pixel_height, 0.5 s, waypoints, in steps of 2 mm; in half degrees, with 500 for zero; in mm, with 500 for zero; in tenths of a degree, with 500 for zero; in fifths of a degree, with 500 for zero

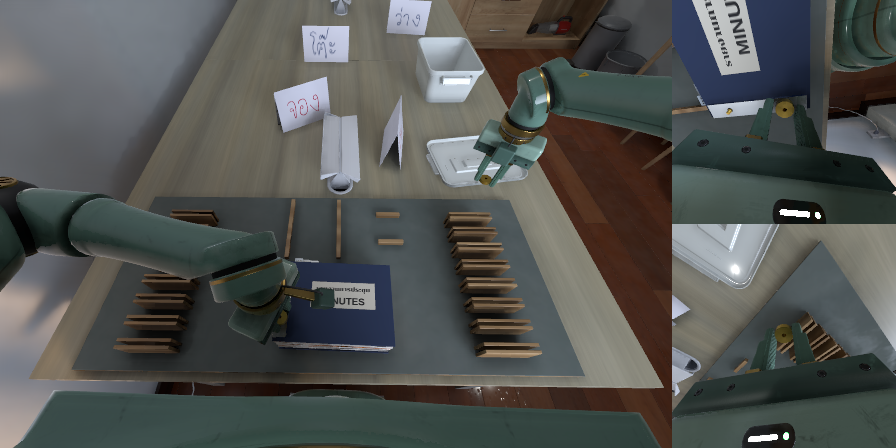R 343 463 437, 0 100 0, 83 0 -56, 23. L -98 485 134, 0 100 1, -38 2 -93, 30. Base. Head 2 56. Camera 1342, 0 83 56, 100 0 0

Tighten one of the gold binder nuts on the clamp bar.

R486177439500501500477 L278315429500518500489 B500500500 E504499
